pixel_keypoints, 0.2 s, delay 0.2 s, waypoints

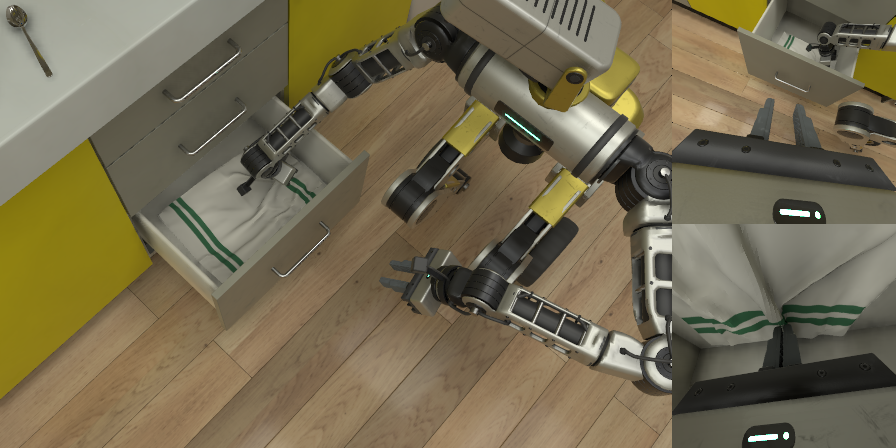R -133 -142 1774, 21 0 98, -82 -54 17, 2. L 104 93 1280, -65 -8 75, 52 -77 37, 28. Camera 1765, 6 -39 -92

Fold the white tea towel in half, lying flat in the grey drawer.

R430410505448418505441412505 L605588500561558500549589500
